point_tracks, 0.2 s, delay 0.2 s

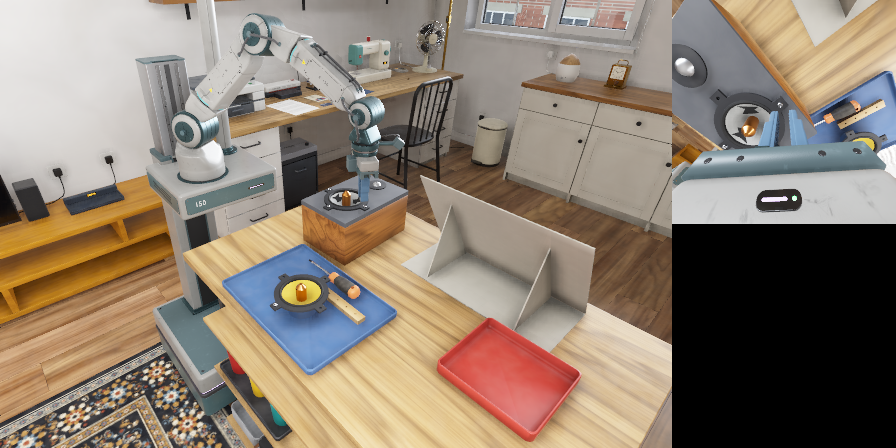R 74 -79 1126, 0 85 53, 18 52 -84, 14. Base. Camera 718, 0 -85 -53
0: (363.8, 152.3, 1.063)
1: (360.9, 191.0, 1.140)
2: (363.8, 196.8, 1.112)
base: (0.000, 0.000, 0.000)

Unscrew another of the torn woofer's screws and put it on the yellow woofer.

0: (365.5, 159.2, 1.080)
1: (364.4, 196.8, 1.157)
2: (363.2, 202.7, 1.129)
